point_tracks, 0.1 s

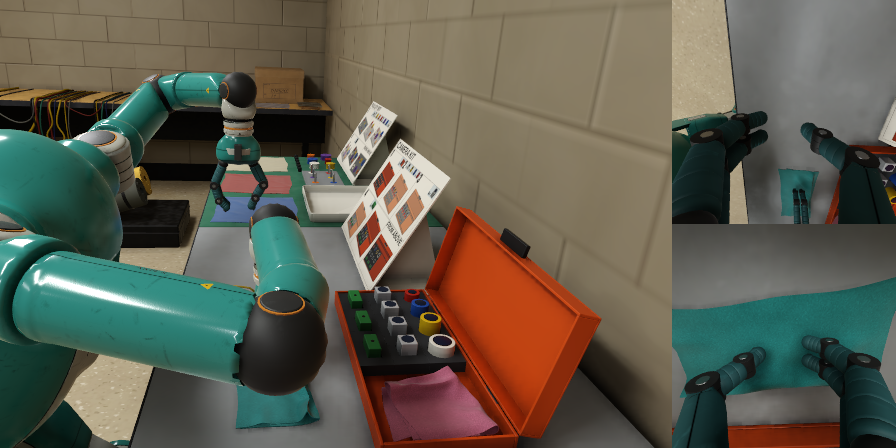R -104 225 841, -6 94 34, -14 -34 93, 39, tips 0 -29 145, 12 27 146, -12 27 146. L -209 -46 1113, -6 94 34, 99 1 15, 36, tips 0 27 146, 12 -26 147, -12 -26 147. Base. Camera 518, 5 -94 -34
0: (272.0, 296.0, 0.801)
1: (271.3, 373.1, 0.814)
2: (270.3, 351.5, 0.869)
3: (0.000, -0.029, 0.145)
4: (0.012, 0.027, 0.146)
5: (-0.012, 0.027, 0.146)
10: (237.7, 146.2, 1.073)
11: (251.1, 201.7, 1.117)
12: (224.4, 201.3, 1.109)
13: (0.000, 0.027, 0.146)
14: (0.012, -0.026, 0.147)
15: (-0.012, -0.026, 0.147)
base: (0.000, 0.000, 0.000)

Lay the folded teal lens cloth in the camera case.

0: (272.2, 297.9, 0.802)
1: (271.2, 373.7, 0.818)
2: (270.3, 354.6, 0.866)
3: (0.000, -0.025, 0.146)
4: (0.012, 0.023, 0.147)
5: (-0.012, 0.023, 0.147)
10: (237.9, 146.2, 1.073)
11: (251.2, 201.8, 1.118)
12: (224.6, 201.3, 1.109)
